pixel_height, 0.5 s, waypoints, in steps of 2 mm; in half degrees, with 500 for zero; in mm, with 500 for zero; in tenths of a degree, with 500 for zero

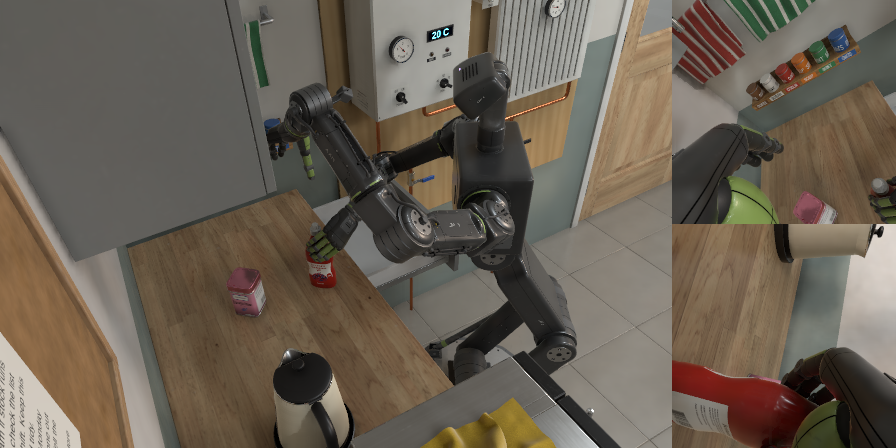R -137 960 1089, -77 62 16, -21 -1 -98, 42, tips 15 18 124, 22 76 125, 4 74 125, -13 70 122, -28 71 109. L -151 616 994, -4 100 6, 65 7 -75, 96, tips 15 12 123, 21 -106 124, 4 -106 125, -13 -107 122, -28 -104 102. Base. Camera 2002, -6 62 78, 100 9 0

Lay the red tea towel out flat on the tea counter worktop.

R312238535500501500485t503534490i499478495m500489497r500496499l500500500 L293163693 B500500500
